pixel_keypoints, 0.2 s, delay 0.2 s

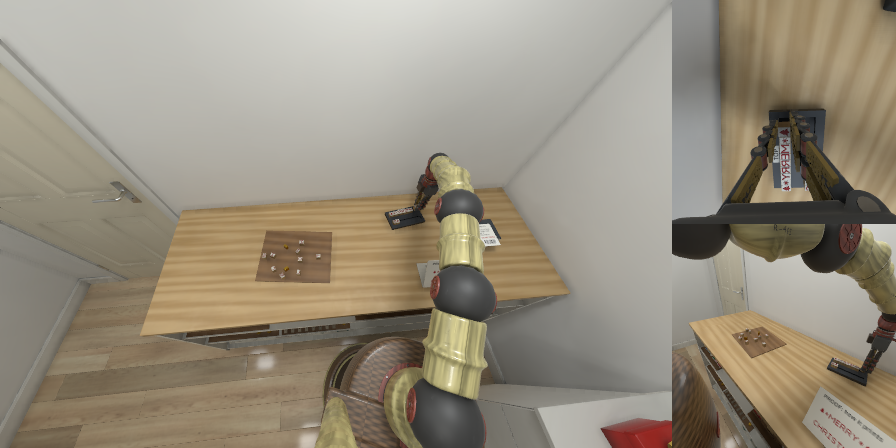R 421 -97 1166, 0 55 84, 27 81 -53, 19. Base. Camera 1833, 0 -55 -84

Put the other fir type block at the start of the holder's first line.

R589449502579468499582474507 B500500500
